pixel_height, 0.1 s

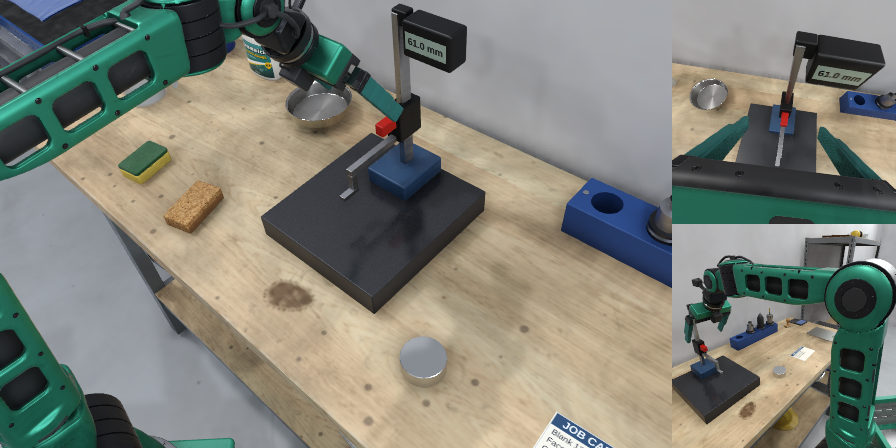R -32 540 764, 41 82 41, 71 0 -71, 128. Camera 823, -9 73 68, 99 13 0

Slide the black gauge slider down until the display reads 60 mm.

R352077321500500500500
